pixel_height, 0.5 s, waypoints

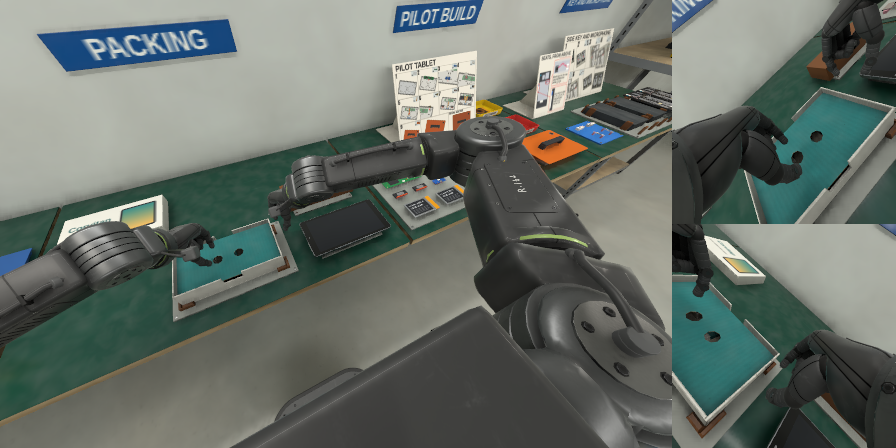R -140 433 365, -14 98 -11, -66 -1 75, 20, tips 13 16 104, 13 62 105, 5 37 62, -8 33 55, -18 33 50. L -280 423 265, 13 99 6, 18 4 -98, 20, tips 13 -16 104, 13 -61 105, 6 -36 62, -8 -33 56, -18 -33 50. Base. Camera 524, 0 77 64, 100 0 0

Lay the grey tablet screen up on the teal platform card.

R295211094504457499489t500507500i500491500m500500499r500500500l500500499 L254244105504545510490t500495500i500509500m500500500r500500500l500500499 B500500500
